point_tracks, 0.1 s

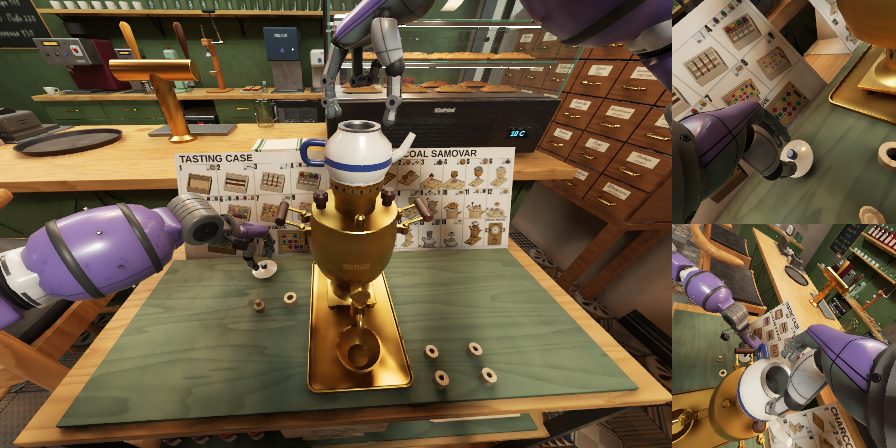R 33 -157 312, 0 80 60, -82 -34 46, 73, tips 15 3 124, 24 91 125, 6 91 125, -10 40 66. L -191 91 575, 0 80 60, -34 57 -75, 31, tips 15 -24 124, 23 -70 125, 6 -69 125, -10 -40 66. Base. Head -8 37. Camera 479, 0 -80 -60
0: (365.8, -13.0, 0.240)
1: (390.0, 114.3, 0.291)
2: (331.3, 106.9, 0.333)
3: (0.015, 0.003, 0.124)
4: (0.024, 0.091, 0.125)
5: (0.006, 0.091, 0.125)
6: (-0.010, 0.040, 0.066)
10: (249.9, 220.9, 0.503)
11: (254.4, 265.6, 0.556)
12: (266.0, 252.0, 0.594)
13: (0.015, -0.024, 0.124)
14: (0.023, -0.070, 0.125)
15: (0.006, -0.069, 0.125)
16: (-0.010, -0.040, 0.066)
base: (0.000, 0.000, 0.000)
head: (-0.139, 0.647)

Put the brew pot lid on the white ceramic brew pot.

0: (366.8, -31.0, 0.232)
1: (391.5, 103.1, 0.283)
2: (331.2, 96.9, 0.325)
3: (0.015, 0.002, 0.124)
6: (-0.010, 0.040, 0.065)
10: (251.4, 226.2, 0.512)
11: (255.7, 269.6, 0.565)
12: (267.1, 256.0, 0.603)
15: (0.006, -0.070, 0.125)
16: (-0.010, -0.040, 0.065)
